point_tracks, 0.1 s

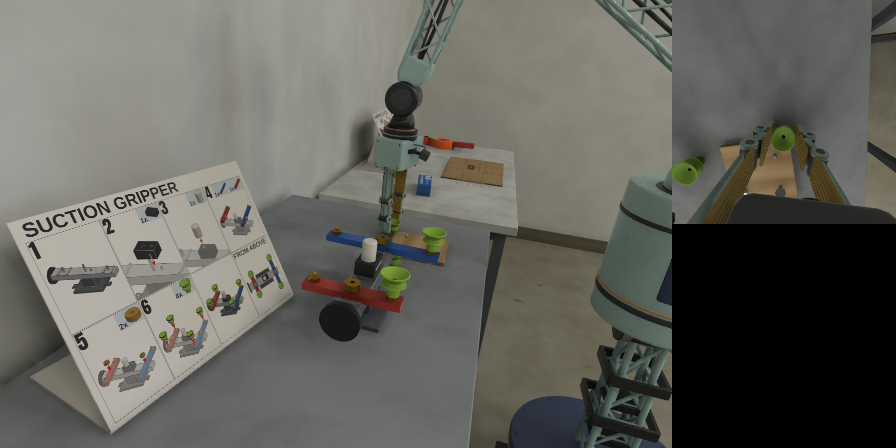R 153 -8 1253, -6 92 38, 57 -28 77, 43. Base. Camera 500, 6 -92 -38
0: (393.7, 179.4, 1.207)
1: (383.7, 223.2, 1.229)
2: (394.2, 217.0, 1.277)
base: (0.000, 0.000, 0.000)

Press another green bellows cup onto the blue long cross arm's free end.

0: (393.9, 171.9, 1.194)
1: (383.8, 216.3, 1.217)
2: (394.4, 210.4, 1.264)
